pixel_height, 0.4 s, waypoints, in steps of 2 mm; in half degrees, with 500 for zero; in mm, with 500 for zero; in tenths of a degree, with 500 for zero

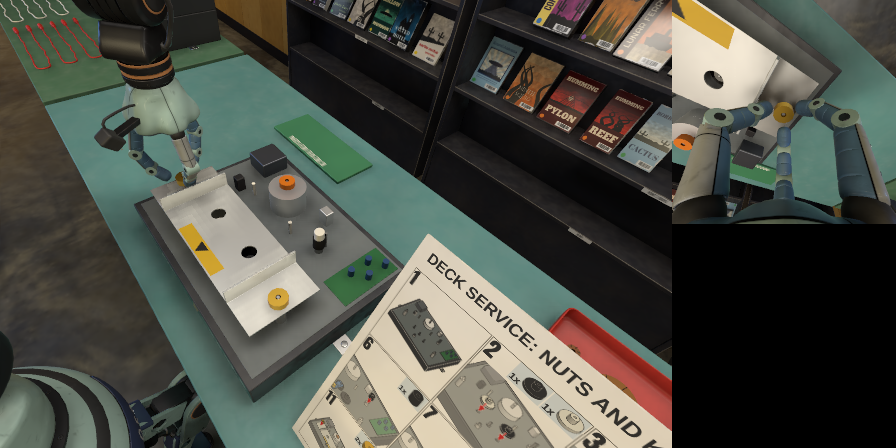R -218 376 431, 0 100 0, -66 0 75, 32, tips 0 -24 146, 21 12 147, -21 12 146. Base. Camera 1295, 5 75 66, 100 -6 0

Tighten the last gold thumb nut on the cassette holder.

R180170459500410500499t500500500i500500500m500500500 B500500500
